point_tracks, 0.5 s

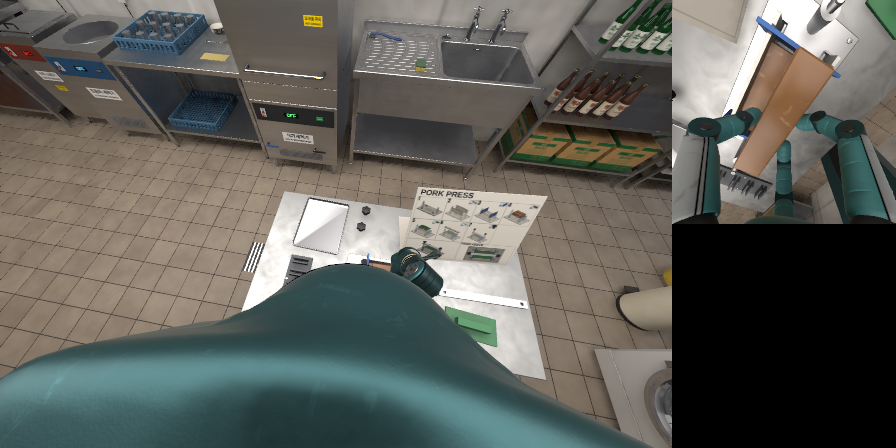R 200 172 728, 0 48 88, -16 87 -47, 41, tips 0 -38 153, 21 12 149, -21 12 150. Base. Camera 866, 0 -48 -88
0: (407.3, 264.2, 0.622)
1: (396.9, 266.9, 0.742)
2: (396.4, 285.2, 0.713)
3: (0.000, -0.038, 0.153)
4: (0.021, 0.012, 0.149)
5: (-0.021, 0.012, 0.150)
base: (0.000, 0.000, 0.000)

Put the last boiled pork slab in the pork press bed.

0: (405.1, 270.0, 0.633)
1: (395.5, 274.2, 0.748)
2: (395.1, 288.0, 0.727)
3: (0.000, -0.015, 0.145)
4: (0.008, 0.004, 0.143)
5: (-0.003, 0.002, 0.141)
